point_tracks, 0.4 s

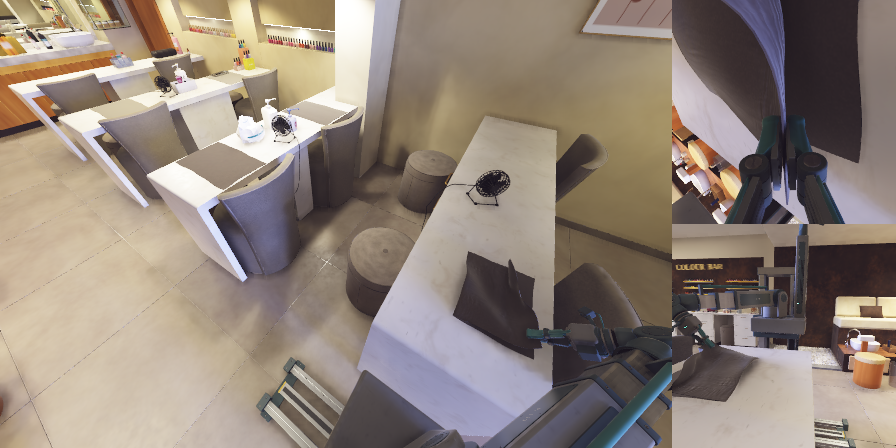R 593 334 672, -60 26 75, 59 78 21, 2. Base. Camera 774, 0 -68 -74
0: (591.5, 339.8, 0.581)
1: (531.3, 332.0, 0.669)
2: (534.3, 336.9, 0.674)
base: (0.000, 0.000, 0.000)

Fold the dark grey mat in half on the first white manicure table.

0: (589.8, 353.8, 0.586)
1: (530.5, 338.0, 0.684)
2: (532.8, 342.8, 0.688)
